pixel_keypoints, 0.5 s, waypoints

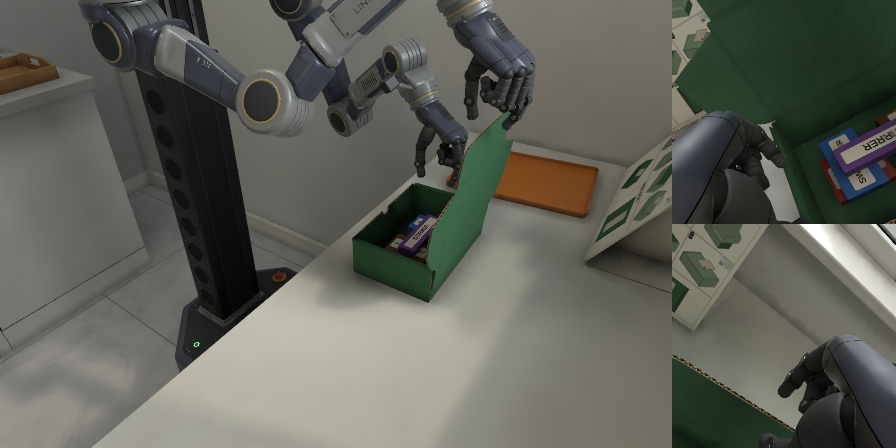R 221 -154 672, -4 79 61, 81 38 -44, 21, tips 15 21 124, 15 72 125, 6 43 74, -10 40 66, -21 39 59. L 199 -96 928, -8 90 42, -81 -31 49, 32, tips 15 -15 124, 15 -79 125, 6 -43 74, -10 -40 66, -21 -39 60. Base. Camera 565, -4 -82 -57

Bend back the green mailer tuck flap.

R672225515636346514667359511t500500500i500500500m500500500r500500500l500500500 L610347509586430510612442507t500500500i500500500m500500500r500500500l500500500 B500500500
